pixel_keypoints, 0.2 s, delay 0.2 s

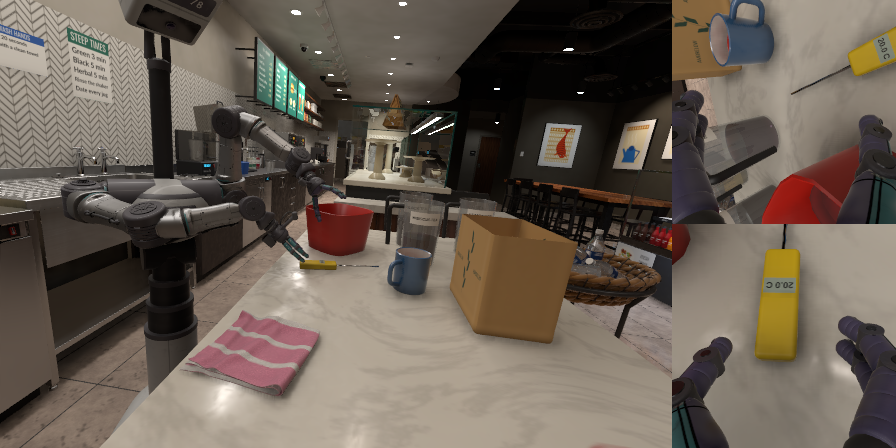R -91 75 810, 67 66 34, 25 24 -94, 60, tips 0 -36 96, 8 35 97, -8 35 97. L -15 -45 840, 55 79 -27, -65 61 45, 83, tips 0 50 96, 8 -49 96, -8 -49 97. Camera 1176, 8 -97 -22

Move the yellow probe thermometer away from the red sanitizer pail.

R433509507465547502469560512t500504500i500497500m500498500 L471425500482491500506456500t500500500i500500500m500501500
